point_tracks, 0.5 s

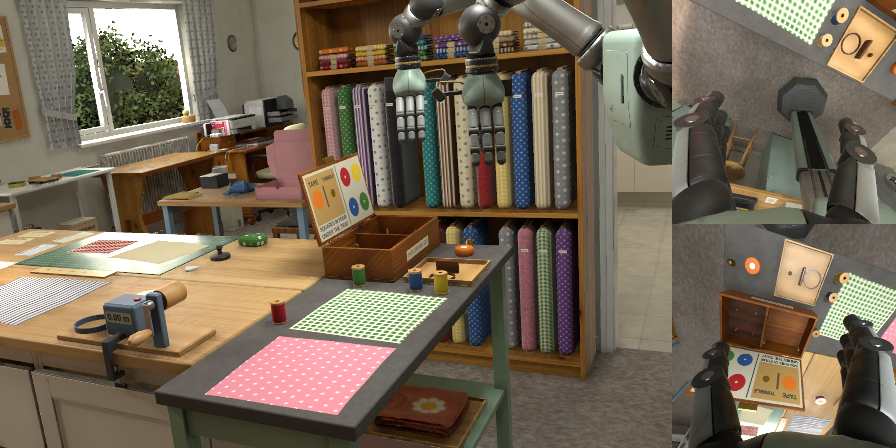R 184 -220 1643, 10 97 23, -15 25 -96, 126, tips 0 -75 145, 23 74 147, 0 74 147, -23 74 147. L 288 -140 1323, 10 97 23, 15 -25 96, 126, tips 0 76 145, 23 -74 147, 0 -74 147, -23 -74 147. Base. Camera 526, -10 -97 -23
0: (408.3, 79.4, 1.615)
1: (413.6, 127.1, 1.712)
2: (410.7, 134.3, 1.573)
3: (0.000, -0.075, 0.145)
4: (0.023, 0.074, 0.147)
5: (0.000, 0.074, 0.147)
6: (-0.023, 0.074, 0.147)
10: (481.8, 86.7, 1.295)
11: (483.1, 144.8, 1.393)
12: (487.3, 156.0, 1.253)
13: (0.000, 0.076, 0.145)
14: (0.023, -0.074, 0.147)
15: (0.000, -0.074, 0.147)
16: (-0.023, -0.074, 0.147)
base: (0.000, 0.000, 0.000)

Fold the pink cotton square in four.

0: (408.5, 79.2, 1.618)
1: (413.7, 126.9, 1.715)
2: (410.8, 134.1, 1.575)
10: (481.8, 86.1, 1.297)
11: (483.1, 144.2, 1.395)
12: (487.3, 155.2, 1.255)
base: (0.014, 0.029, 0.002)
